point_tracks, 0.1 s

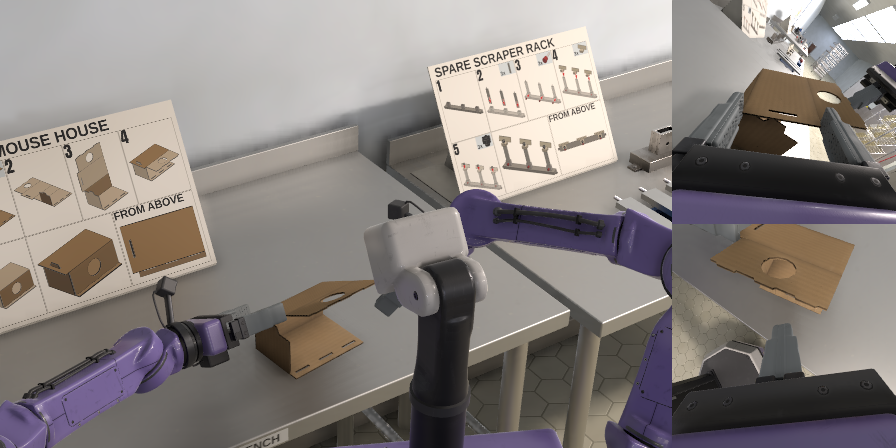R 76 120 1676, -58 61 54, 25 -51 83, 0. L -117 138 1715, 77 -27 58, 58 -8 -81, 89. Base. Camera 1916, 0 -85 -53
0: (436.1, 255.3, 1.611)
1: (384.7, 306.8, 1.668)
2: (387.4, 299.3, 1.684)
10: (192.4, 339.0, 1.646)
11: (277.7, 312.7, 1.671)
12: (240.6, 314.1, 1.759)
base: (0.000, 0.000, 0.000)

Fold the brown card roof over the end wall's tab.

0: (436.1, 255.4, 1.611)
1: (384.6, 306.9, 1.668)
2: (387.4, 299.4, 1.685)
10: (194.2, 342.9, 1.646)
11: (278.9, 320.2, 1.676)
12: (241.9, 314.1, 1.756)
